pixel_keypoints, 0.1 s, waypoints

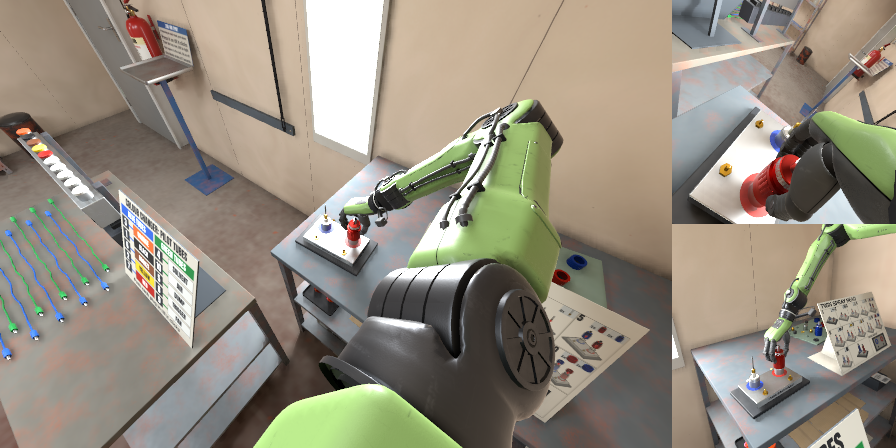R 58 14 830, 0 64 77, -85 -40 34, 39, tips 15 19 124, 24 73 125, 6 73 125, -10 40 65. Base. Head -52 50. Camera 1586, 0 -64 -77

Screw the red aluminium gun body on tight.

R518466501522512502511501499t502520496i499491498m500491497r500500496 B500500500 E501501
